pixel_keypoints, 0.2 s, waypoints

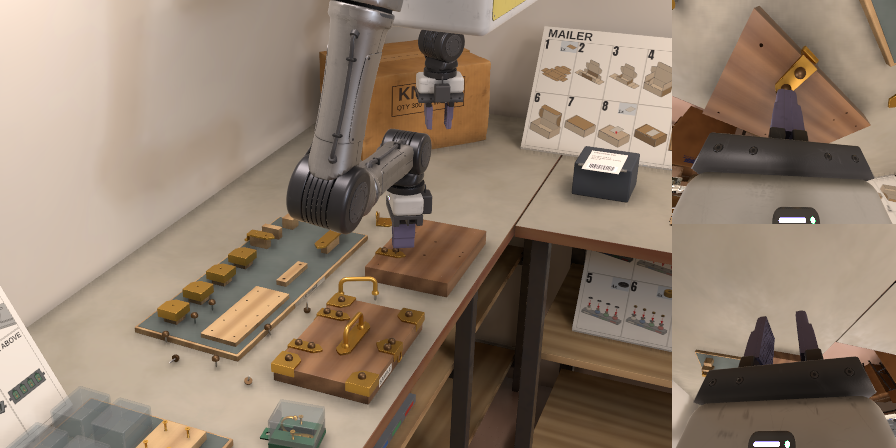R 220 -221 2100, 1 91 42, 100 -3 4, 30. L 123 29 1782, 0 90 43, -9 -43 90, 0. Base. Camera 1648, -1 -90 -43

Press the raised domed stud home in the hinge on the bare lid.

R603265500589346500612345500 L568433500 B500500500
